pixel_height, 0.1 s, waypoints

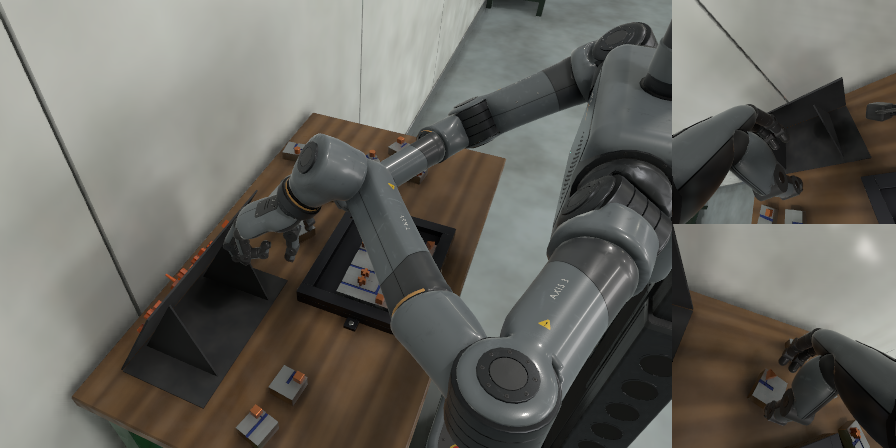R -86 778 818, 0 100 1, -57 0 82, 56, tips 17 10 124, 27 83 125, 6 83 124, -13 40 67. L -115 623 567, 0 100 0, 100 0 -7, 52, tips 17 -13 124, 27 -81 125, 6 -81 125, -13 -40 67. Base. Camera 836, -1 70 71, 100 1 0

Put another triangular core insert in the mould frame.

R299222034500500500501t500500500i500500500m500500500r500500500 L267252212500500500499t500500500i500500500m500500500r500500500 B500500500
